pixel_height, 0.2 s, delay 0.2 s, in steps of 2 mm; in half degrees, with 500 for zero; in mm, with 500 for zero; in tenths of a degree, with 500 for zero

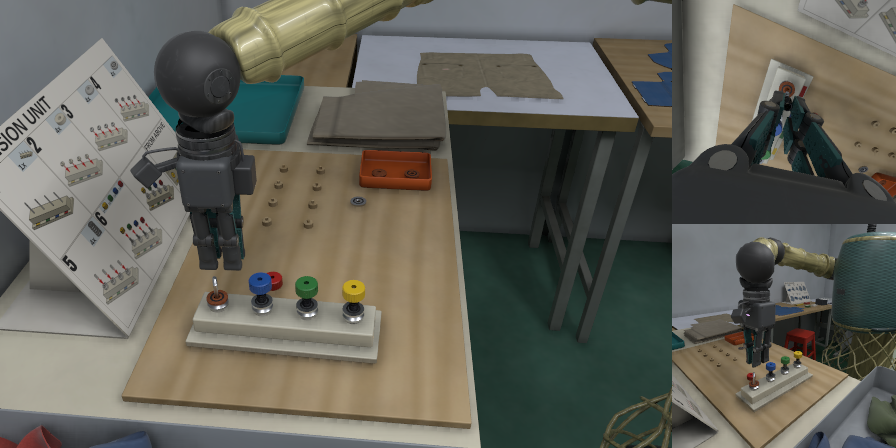R -143 485 621, 0 100 0, 4 0 100, 11. Base. Camera 1426, 0 58 81, 100 0 0

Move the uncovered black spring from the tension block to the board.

R237288466500500500497 B500500500
